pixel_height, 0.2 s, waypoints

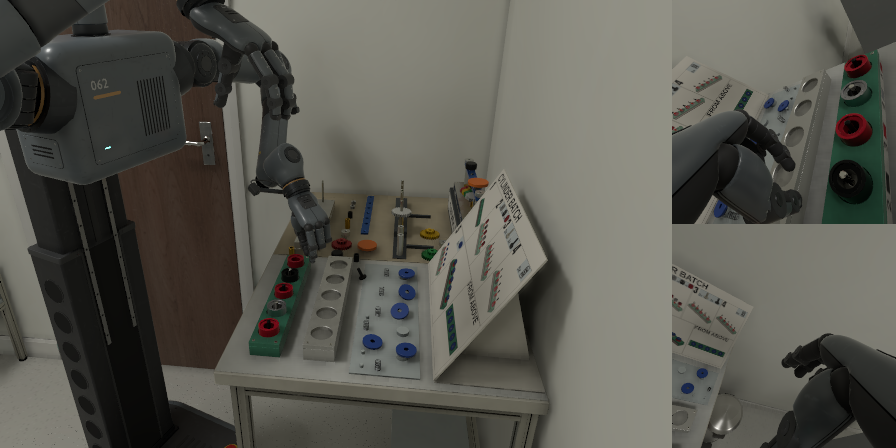R -119 156 730, 0 100 0, 89 0 -46, 96, tips 17 -13 122, 29 106 123, 6 107 125, -18 107 121. L -59 561 1019, 10 99 -5, -54 10 84, 10, tips 16 -28 123, 25 -65 125, 6 -44 74, -13 -40 66. Base. Camera 645, 0 43 90, 100 0 0

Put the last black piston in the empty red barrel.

R253102489500500500500t500500500 L329249084501516496501t500501500i500500500m500500501r500500501 B500500500
